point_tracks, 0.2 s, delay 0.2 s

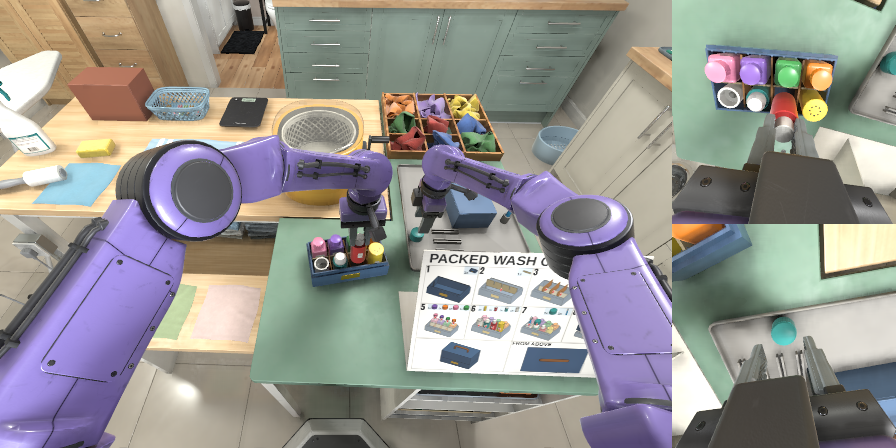R 240 -7 842, 0 62 79, 2 -79 62, 47. L 56 34 720, 0 62 79, 100 -6 4, 23. Base. Head 0 52. Camera 740, 0 -62 -79
0: (432.4, 190.0, 0.747)
1: (423.2, 230.0, 0.821)
2: (419.4, 211.1, 0.862)
10: (362.1, 203.6, 0.625)
11: (367.6, 236.7, 0.721)
12: (349.6, 237.8, 0.719)
base: (0.000, 0.000, 0.000)
head: (0.000, 0.907)

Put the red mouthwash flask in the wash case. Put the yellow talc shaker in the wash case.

0: (432.4, 190.0, 0.747)
1: (423.3, 230.0, 0.821)
2: (419.4, 211.1, 0.862)
10: (361.8, 207.2, 0.635)
11: (362.6, 239.7, 0.730)
12: (354.3, 240.2, 0.729)
head: (0.002, 0.908)
